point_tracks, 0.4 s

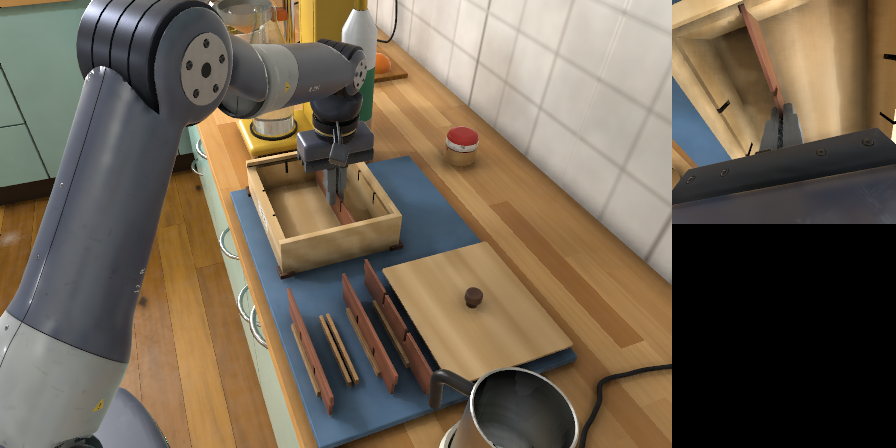R -2 -48 861, -1 75 66, -94 22 -27, 3. Camera 1499, 1 -75 -66
0: (334.6, 132.0, 0.782)
1: (340.2, 192.9, 0.864)
2: (327.4, 195.8, 0.858)

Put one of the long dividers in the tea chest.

0: (334.4, 133.8, 0.784)
1: (344.8, 193.4, 0.869)
2: (322.5, 198.4, 0.858)
